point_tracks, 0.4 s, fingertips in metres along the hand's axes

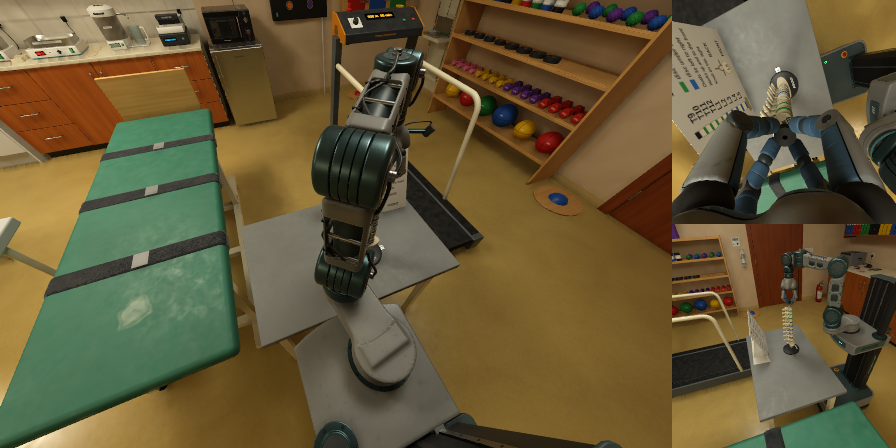R 130 -143 649, 0 62 78, -71 55 -44, 24, tips 0 -21 157, 22 0 157, 0 22 157, -20 0 157. Base. Head -22 52. Camera 858, 0 -62 -78
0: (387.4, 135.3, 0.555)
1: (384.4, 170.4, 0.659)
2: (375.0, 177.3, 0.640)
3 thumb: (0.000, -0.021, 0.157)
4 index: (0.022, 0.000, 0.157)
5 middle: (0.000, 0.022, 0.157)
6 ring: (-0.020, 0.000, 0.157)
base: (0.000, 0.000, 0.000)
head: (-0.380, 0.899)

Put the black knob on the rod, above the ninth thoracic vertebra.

0: (387.0, 139.0, 0.563)
1: (382.5, 174.1, 0.664)
2: (376.4, 178.7, 0.651)
3 thumb: (0.000, -0.010, 0.153)
4 index: (0.003, 0.001, 0.147)
5 middle: (0.003, 0.004, 0.148)
6 ring: (-0.004, 0.001, 0.149)
